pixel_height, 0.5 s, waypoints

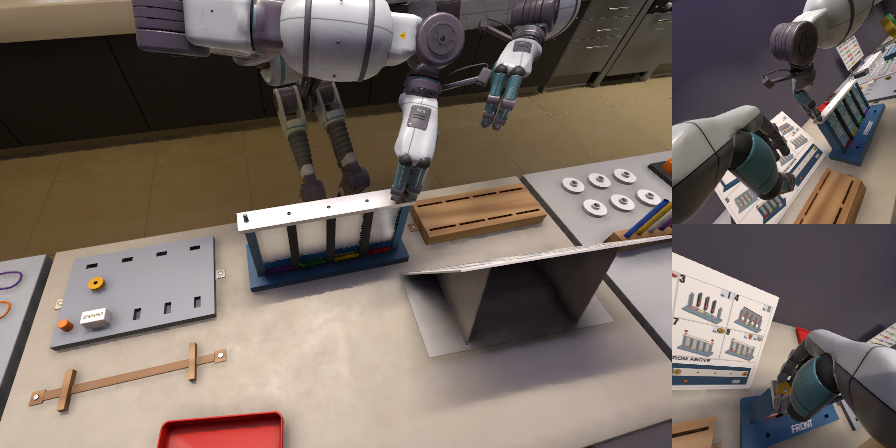R 154 472 480, 0 100 -3, -32 -3 -95, 20, tips 21 37 153, 30 76 154, 5 77 154. L 349 426 652, -17 89 -42, 34 45 83, 31, tips 21 -32 153, 30 -83 155, 6 -84 155. Camera 669, 2 78 63, 100 -2 0

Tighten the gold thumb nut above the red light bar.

R408186197500509501485t505520494i500487496m501493498 L490117244500500500500t500500500i500500500m500500500
